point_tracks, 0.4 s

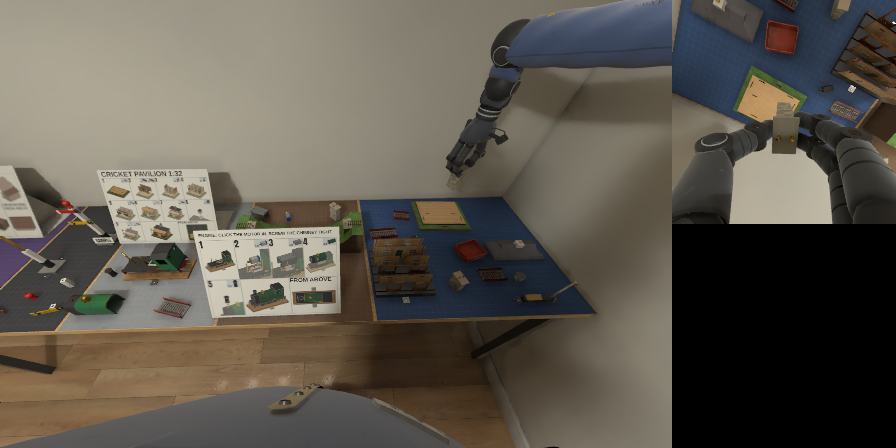R 444 -197 793, 0 67 74, -91 31 -27, 18, tips 0 -20 176, 15 21 177, -15 21 178. Base. Camera 749, 0 -68 -74
0: (476.0, 134.9, 0.704)
1: (464.4, 166.2, 0.799)
2: (456.2, 168.8, 0.788)
3: (0.000, -0.020, 0.176)
4: (0.015, 0.021, 0.177)
5: (-0.015, 0.021, 0.178)
base: (0.000, 0.000, 0.000)

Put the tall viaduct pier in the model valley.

0: (445.4, 137.0, 0.691)
1: (435.3, 169.4, 0.783)
2: (429.8, 170.7, 0.777)
3: (0.000, -0.001, 0.168)
4: (0.015, 0.007, 0.172)
5: (-0.015, 0.005, 0.172)
